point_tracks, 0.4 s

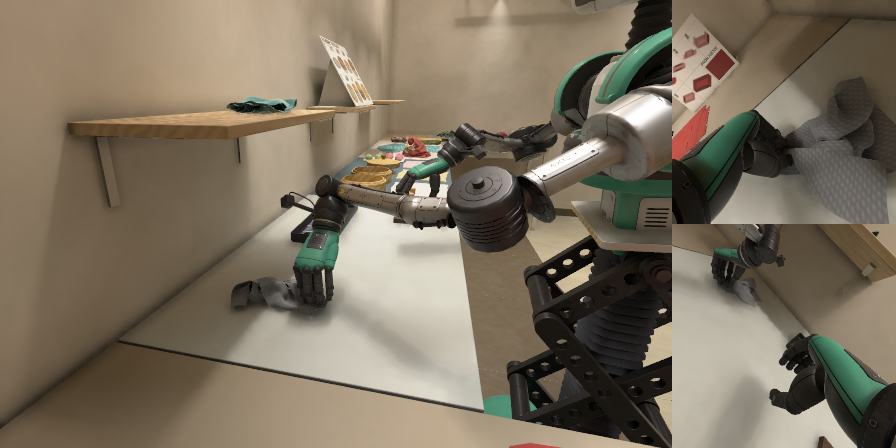R 212 -49 985, -17 94 31, -98 -13 -17, 40, tips 15 19 124, 21 74 125, 4 74 125, -12 75 122, -27 77 109. L -53 147 745, 0 94 33, 34 -31 89, 0, tips 15 -37 125, 21 -50 125, 4 -48 126, -12 -47 121, -28 -49 110. Base. Camera 406, 0 -94 -33
0: (426.0, 160.2, 0.948)
1: (425.3, 206.2, 0.990)
2: (404.1, 203.1, 0.980)
3: (0.015, 0.019, 0.124)
4: (0.021, 0.074, 0.125)
5: (0.004, 0.074, 0.125)
6: (-0.012, 0.075, 0.122)
7: (-0.027, 0.077, 0.109)
10: (307.1, 240.9, 0.705)
11: (310.7, 293.8, 0.753)
12: (306.6, 298.6, 0.736)
13: (0.015, -0.037, 0.125)
14: (0.021, -0.050, 0.125)
15: (0.004, -0.048, 0.126)
16: (-0.012, -0.047, 0.121)
17: (-0.028, -0.049, 0.110)
base: (0.000, 0.000, 0.000)

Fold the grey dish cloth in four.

0: (426.0, 160.1, 0.948)
1: (425.4, 206.2, 0.990)
2: (404.0, 203.1, 0.980)
3: (0.015, 0.019, 0.125)
6: (-0.013, 0.075, 0.122)
7: (-0.028, 0.077, 0.109)
10: (307.8, 238.6, 0.703)
11: (311.4, 291.9, 0.751)
12: (307.2, 296.6, 0.734)
13: (0.018, -0.059, 0.117)
14: (0.020, -0.038, 0.121)
15: (0.005, -0.042, 0.123)
17: (-0.028, -0.050, 0.110)
